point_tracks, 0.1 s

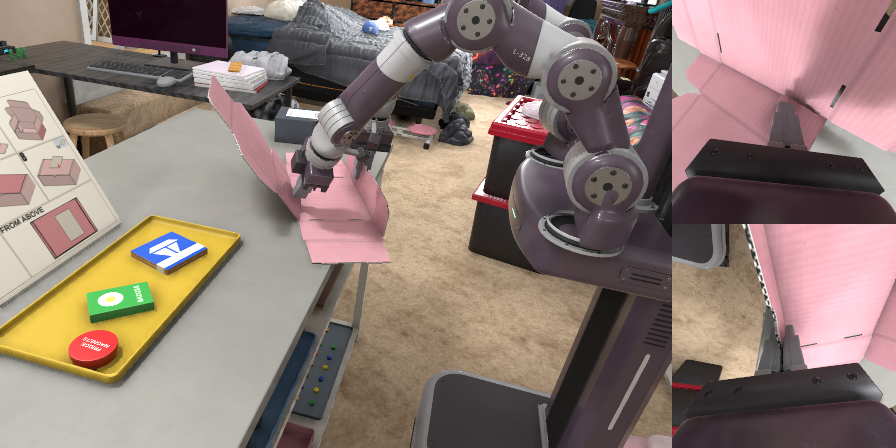R 58 -122 1165, -19 78 59, -97 -6 -23, 7. L -74 -68 1032, -37 49 79, 10 86 -49, 0. Base. Camera 1283, 10 -88 -47
0: (371.0, 126.2, 1.094)
1: (364.7, 172.2, 1.169)
2: (353.8, 171.2, 1.162)
10: (319.3, 156.3, 0.938)
11: (300.0, 194.5, 1.027)
12: (299.4, 186.6, 1.037)
base: (0.000, 0.000, 0.000)

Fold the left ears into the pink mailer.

0: (370.9, 126.3, 1.095)
1: (363.4, 172.3, 1.168)
2: (355.3, 171.7, 1.163)
10: (322.9, 155.8, 0.932)
11: (303.5, 193.9, 1.023)
12: (302.8, 185.9, 1.032)
